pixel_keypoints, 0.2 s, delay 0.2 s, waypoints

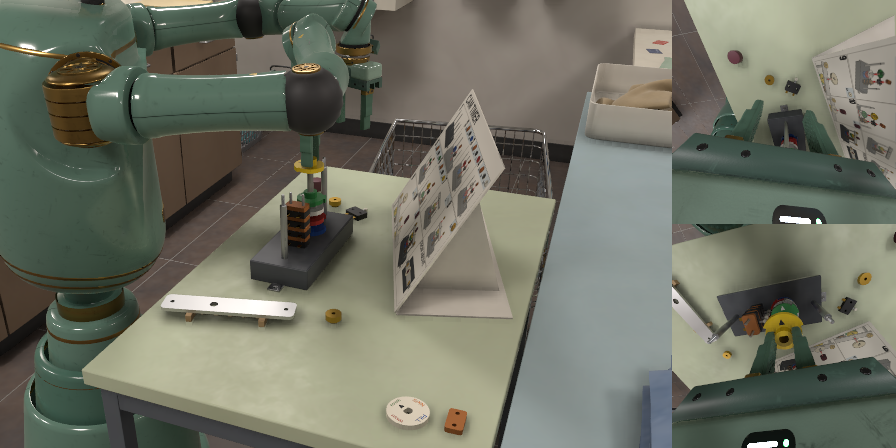R -47 -122 1321, -1 90 44, 31 -42 85, 23. L 34 -211 1473, -1 90 44, 73 30 -61, 56. Base. Camera 662, 0 -90 -44

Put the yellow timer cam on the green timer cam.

R473311503471411507477402499 L516256500 B500500500
